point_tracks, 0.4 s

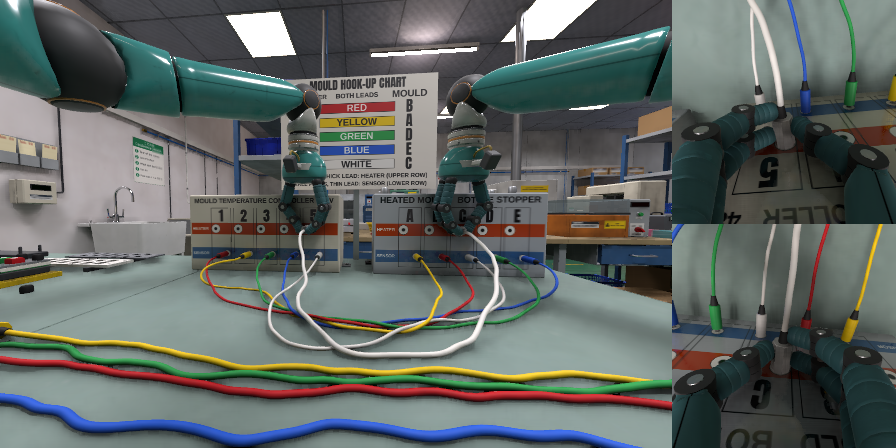R 241 6 434, 1 99 14, -100 2 -7, 9, tips 0 -16 145, 12 10 146, -12 11 146. L -64 4 462, 0 99 13, -97 -3 23, 9, tips 0 13 145, 12 -12 146, -12 -13 146. Base. Camera 129, 0 -100 -5
0: (463.2, 162.5, 0.418)
1: (466.3, 225.9, 0.435)
2: (451.8, 226.2, 0.434)
3: (0.000, -0.016, 0.145)
4: (0.012, 0.010, 0.146)
5: (-0.012, 0.011, 0.146)
10: (303.0, 165.3, 0.446)
11: (297.6, 224.8, 0.465)
12: (310.9, 225.2, 0.458)
13: (0.000, 0.013, 0.145)
14: (0.012, -0.012, 0.146)
15: (-0.012, -0.013, 0.146)
base: (0.000, 0.000, 0.000)

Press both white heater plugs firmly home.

0: (462.8, 162.8, 0.420)
1: (463.2, 225.9, 0.438)
2: (453.3, 226.1, 0.437)
3: (0.000, 0.010, 0.132)
4: (0.012, -0.010, 0.136)
5: (-0.012, -0.010, 0.136)
10: (303.8, 166.6, 0.448)
11: (300.9, 225.7, 0.467)
12: (309.9, 226.0, 0.463)
13: (0.000, -0.013, 0.130)
14: (0.012, 0.007, 0.137)
15: (-0.012, 0.007, 0.137)
